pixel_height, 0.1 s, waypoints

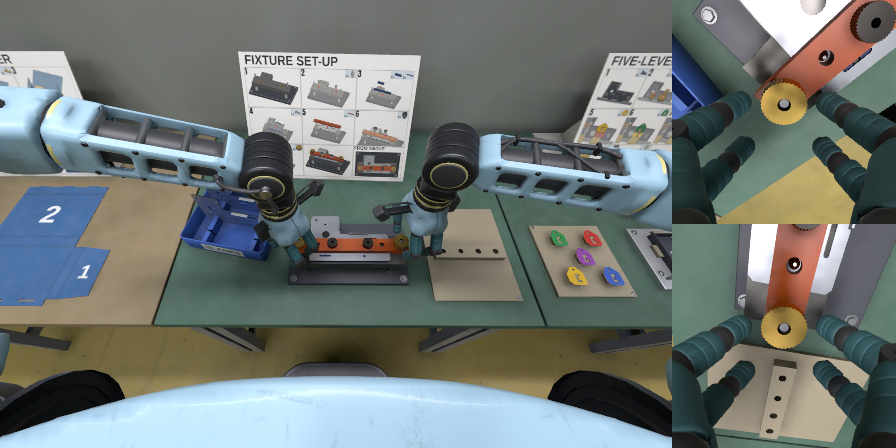R 150 479 260, 0 100 0, -19 0 98, 42, tips 19 -29 131, 19 29 131, -19 30 131, -19 -30 131. L -89 479 244, 0 100 0, 72 0 -70, 42, tips 19 29 131, 19 -30 131, -19 -30 131, -19 30 131. Base. Head 0 58. Camera 582, 0 85 53, 100 0 0

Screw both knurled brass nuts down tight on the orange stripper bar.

R413232128500500500499t500500500i500499500m500499500r500501500 L287239129500500500501t500500499i500500500m500501500r500499500 B500500500 E501500
